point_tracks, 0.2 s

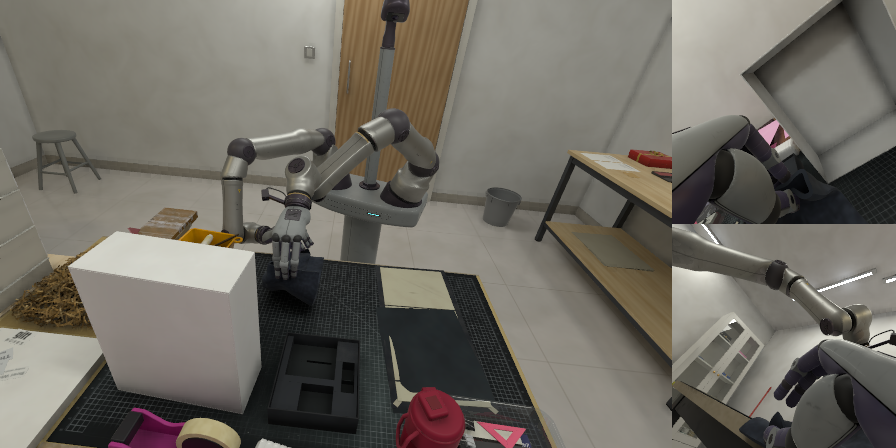R -98 77 1111, 77 60 -20, 35 -67 -66, 31, tips 17 29 136, 25 75 138, 5 77 138, -14 74 134. L -124 108 772, -10 98 17, 2 -17 99, 0, tips 15 -39 137, 23 -54 138, 6 -55 138, -12 -52 134. Camera 654, 7 -86 -50
0: (277.7, 224.5, 1.135)
1: (302.6, 251.5, 1.128)
2: (307.1, 241.8, 1.095)
3: (0.017, 0.029, 0.136)
4: (0.025, 0.075, 0.138)
5: (0.005, 0.077, 0.138)
6: (-0.014, 0.074, 0.134)
10: (284.4, 218.6, 0.752)
11: (281.2, 269.3, 0.782)
12: (279.6, 272.0, 0.762)
13: (0.015, -0.039, 0.137)
14: (0.023, -0.054, 0.138)
15: (0.006, -0.055, 0.138)
16: (-0.012, -0.052, 0.134)

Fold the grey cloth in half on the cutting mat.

0: (277.2, 225.4, 1.130)
1: (302.6, 251.8, 1.120)
2: (306.4, 243.8, 1.092)
3: (0.018, 0.038, 0.134)
4: (0.025, 0.070, 0.137)
5: (0.005, 0.074, 0.137)
6: (-0.014, 0.071, 0.134)
13: (0.021, -0.078, 0.119)
14: (0.021, -0.031, 0.127)
15: (0.005, -0.043, 0.132)
